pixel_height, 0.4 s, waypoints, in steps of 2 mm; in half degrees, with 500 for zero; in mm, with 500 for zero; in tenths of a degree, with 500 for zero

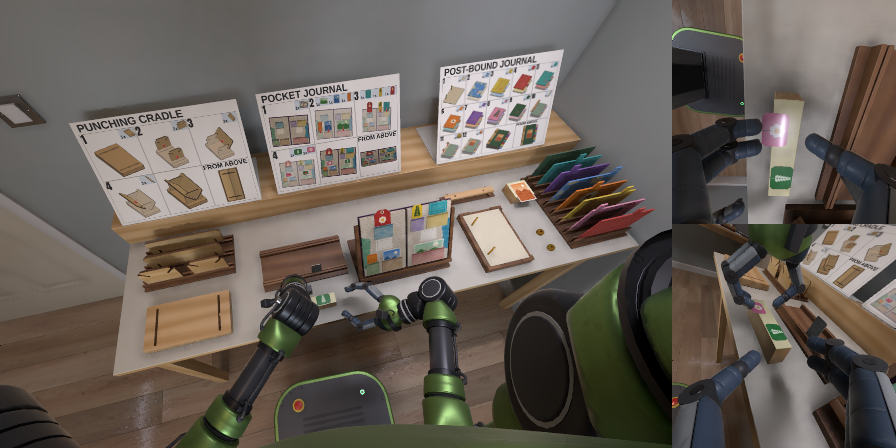R 37 819 259, -89 29 35, 18 -48 86, 50, tips 0 -34 145, 12 33 147, -12 33 146. L -102 838 254, -1 100 5, -24 -5 97, 41, tips 0 29 130, 12 -29 131, -12 -29 131. Base. Camera 1704, 0 85 53, 100 0 0

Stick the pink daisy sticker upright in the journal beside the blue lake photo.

R349301442500500500501t500500500i500500500m500500500 L298305431500500500499t500500500i500500500m500500500 B500500500
